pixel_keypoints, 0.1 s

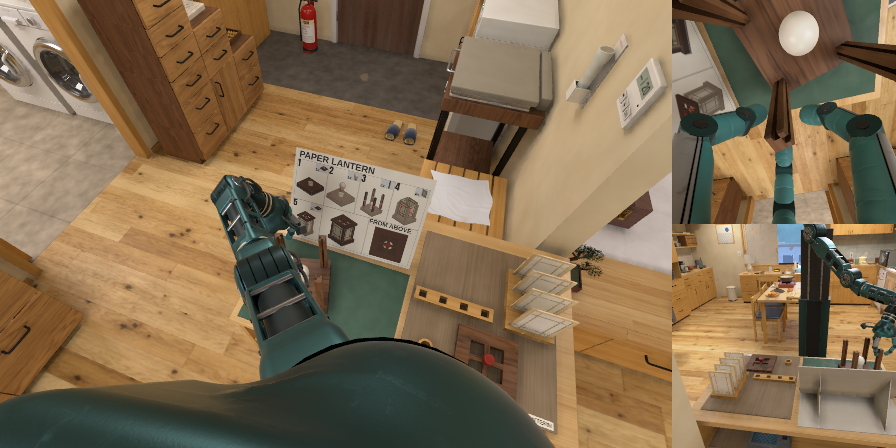R -156 43 895, 0 57 82, -89 37 -25, 38, tips 0 -27 153, 23 13 152, -24 14 152. Base. Camera 946, 0 -56 -83

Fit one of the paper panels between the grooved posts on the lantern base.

R434479489453512491430526489t500500500i500500500m500500500 B500500500
